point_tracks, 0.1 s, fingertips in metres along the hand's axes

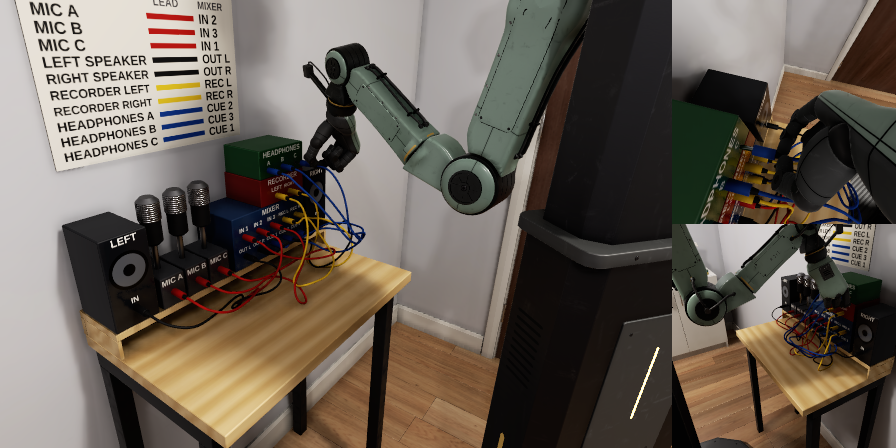R -51 -129 1013, -58 76 27, 58 16 80, 0, tips 22 46 129, 28 65 132, 8 54 77, -14 52 68. Base. Camera 539, 2 -92 -39
0: (343.2, 126.0, 0.980)
1: (310.6, 167.0, 1.005)
2: (315.9, 169.2, 1.021)
3 thumb: (0.022, 0.046, 0.129)
4 index: (0.028, 0.065, 0.132)
5 middle: (0.008, 0.054, 0.077)
6 ring: (-0.014, 0.052, 0.068)
base: (0.000, 0.000, 0.000)

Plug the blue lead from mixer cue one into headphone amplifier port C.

0: (338.4, 124.6, 0.983)
1: (306.0, 165.3, 1.011)
2: (311.5, 167.4, 1.027)
3 thumb: (0.024, 0.055, 0.124)
4 index: (0.027, 0.054, 0.125)
5 middle: (0.008, 0.054, 0.076)
6 ring: (-0.014, 0.052, 0.069)
